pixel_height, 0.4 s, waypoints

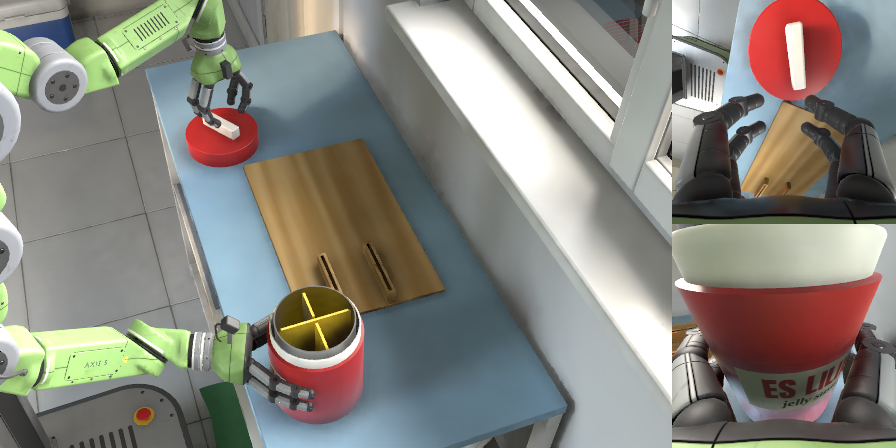R -52 1083 726, 99 11 0, 0 0 -100, 126, tips 18 -79 143, 18 76 145, -18 75 145, -18 -79 144. L -232 1036 1282, 5 100 0, 74 -3 67, 44, tips 18 30 147, 18 -30 147, -18 -30 147, -18 30 147. Base. Camera 1169, -1 73 68, 100 1 0

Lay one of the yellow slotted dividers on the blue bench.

R307356086500500500498t500522506i499455507m500455506r500542508 L238137170503551488501t500501500i500500500m500499500r500500500 B500500500
